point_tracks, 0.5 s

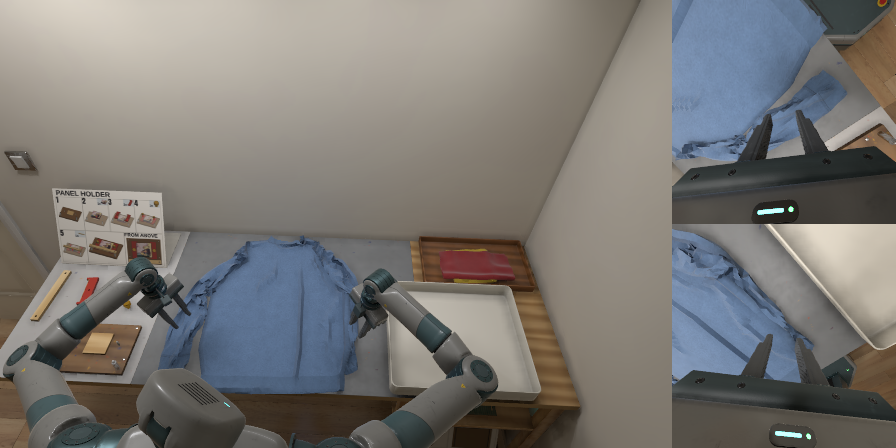R 70 335 1410, -19 65 74, 54 70 -47, 42. L -507 308 1425, 17 66 73, -58 67 -47, 44. Base. Camera 1349, 2 -71 -70
0: (365.8, 308.1, 1.321)
1: (351.4, 319.0, 1.424)
2: (362.2, 334.5, 1.395)
10: (162.9, 297.8, 1.337)
11: (172.2, 325.1, 1.410)
12: (186.8, 310.0, 1.440)
base: (0.000, 0.000, 0.000)

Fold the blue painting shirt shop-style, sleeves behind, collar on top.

0: (360.9, 318.6, 1.312)
1: (346.5, 331.9, 1.410)
2: (362.1, 343.5, 1.390)
10: (156.3, 309.3, 1.327)
11: (162.0, 334.5, 1.404)
12: (180.7, 324.0, 1.423)
